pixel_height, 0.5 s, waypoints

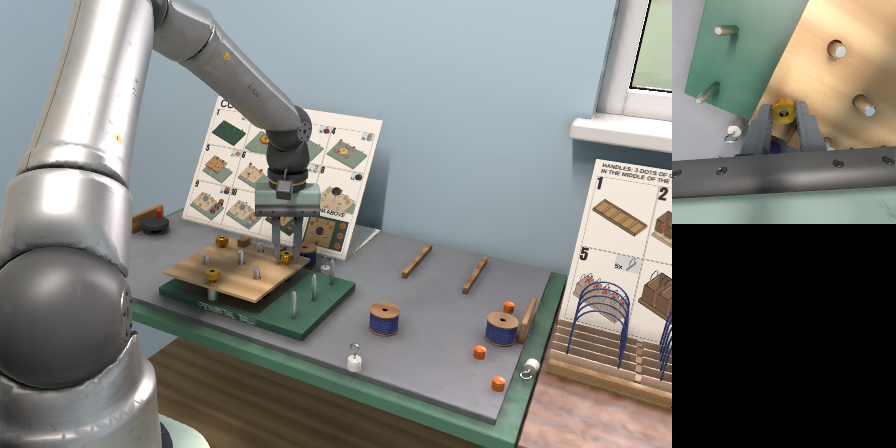R -67 450 973, 0 100 0, -100 0 -10, 23. Base. Camera 539, 2 38 93, 100 -5 0

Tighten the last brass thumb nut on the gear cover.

R286249089500498500515 B500500500
